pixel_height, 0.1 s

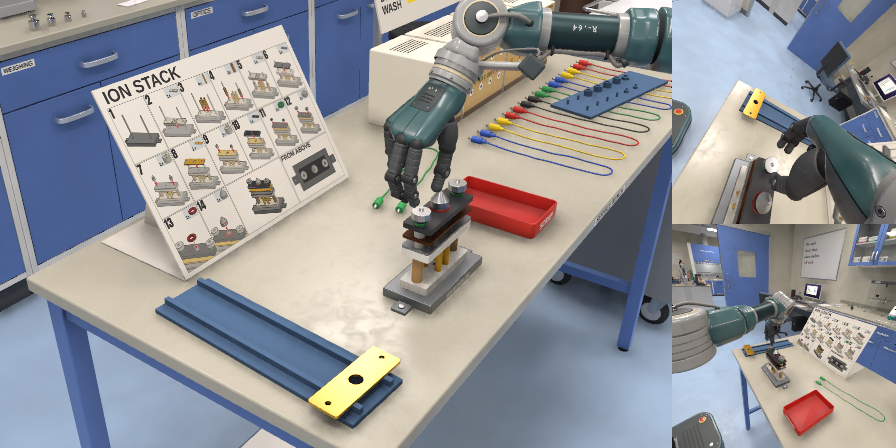R 115 461 891, 1 100 0, -75 0 -66, 36, tips 15 21 124, 24 73 125, 7 72 125, -10 40 66, -21 39 59. Base. Camera 636, 0 50 87, 100 0 0

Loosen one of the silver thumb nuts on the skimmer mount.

R422196163500551501500t500499500i500500500m500500500r499500501l500500501 B500500500
